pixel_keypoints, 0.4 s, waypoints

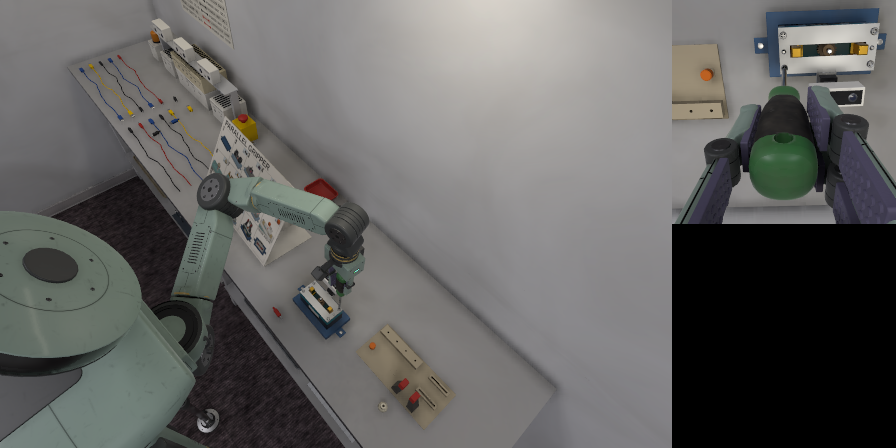R 15 147 961, -3 59 81, -62 -64 45, 30. Base. Camera 1094, 3 -59 -81

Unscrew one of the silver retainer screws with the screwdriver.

R506550504508590513501585494 B500500500
